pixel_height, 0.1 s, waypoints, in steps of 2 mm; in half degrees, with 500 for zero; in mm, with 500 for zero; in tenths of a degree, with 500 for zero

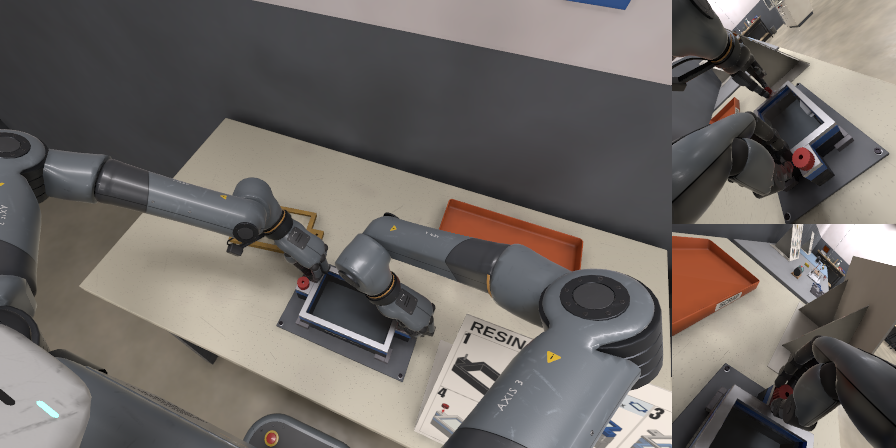R 124 758 263, -1 100 0, 90 0 -44, 16, tips 15 30 123, 25 59 123, 6 65 124, -13 41 60. L -85 757 376, 2 100 4, -90 0 43, 0, tips 19 -46 119, 25 -64 126, 6 -54 122, -13 -40 61. Base. Camera 1699, -3 83 55, 100 3 0

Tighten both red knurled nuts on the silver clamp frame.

R407321470500534500484t505528489i499491496m500484492r500501497 L302280469496537503510t498513504i500504499m500494503r500500505 B500500501
